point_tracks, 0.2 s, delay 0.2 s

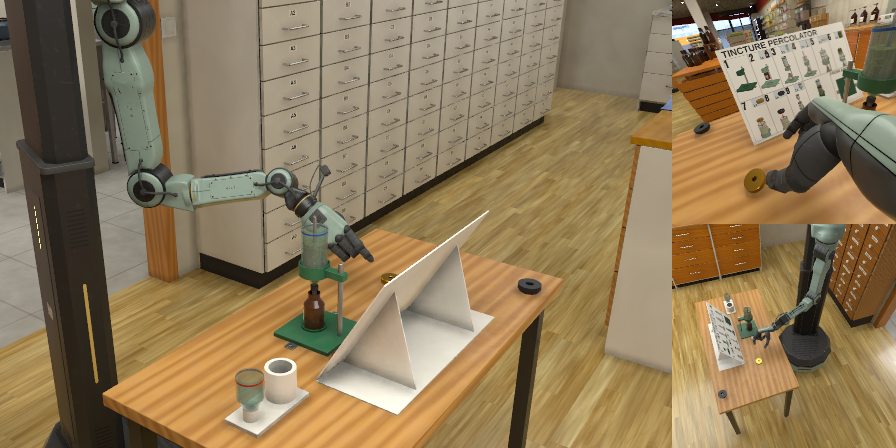R 67 64 1864, 68 59 44, 26 37 -89, 42, tips 19 14 149, 20 98 150, 8 52 89, -13 48 79. Base. Camera 884, 2 -92 -38
0: (329.0, 220.2, 1.811)
1: (358.2, 243.7, 1.891)
2: (365.6, 253.7, 1.836)
3: (0.019, 0.014, 0.149)
4: (0.020, 0.098, 0.150)
5: (0.008, 0.052, 0.089)
6: (-0.013, 0.048, 0.079)
base: (0.000, 0.000, 0.000)

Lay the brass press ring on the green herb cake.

0: (342.5, 234.5, 1.848)
1: (369.6, 255.9, 1.933)
2: (378.3, 266.1, 1.878)
4: (0.020, 0.099, 0.150)
5: (0.008, 0.052, 0.088)
